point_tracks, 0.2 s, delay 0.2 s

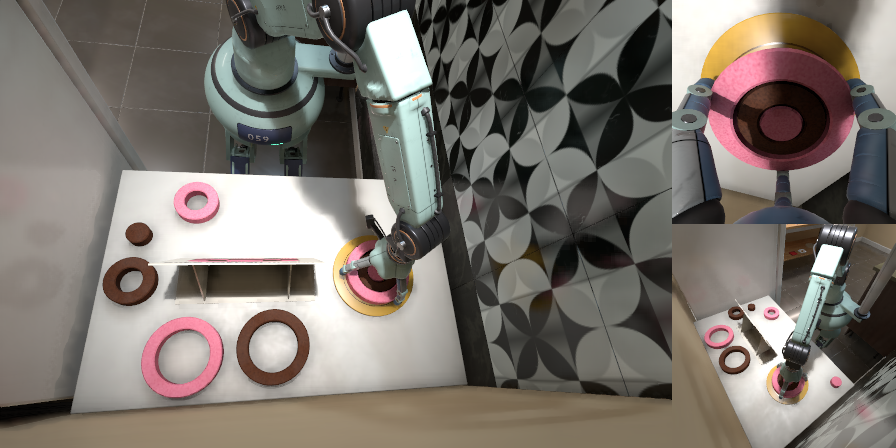R 101 111 809, -17 39 91, 98 2 17, 142, tips 0 -84 145, 70 38 147, -70 38 147. Base. Camera 792, 17 -39 -91
0: (394.3, 254.4, 0.701)
1: (344.0, 270.3, 0.795)
2: (410.4, 270.0, 0.823)
3: (0.000, -0.084, 0.145)
4: (0.070, 0.038, 0.147)
5: (-0.070, 0.038, 0.147)
base: (0.000, 0.000, 0.000)

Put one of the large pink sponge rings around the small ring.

0: (393.4, 255.4, 0.706)
1: (346.0, 271.0, 0.802)
2: (407.3, 270.7, 0.828)
3: (0.001, -0.073, 0.149)
4: (0.062, 0.030, 0.150)
5: (-0.061, 0.030, 0.150)
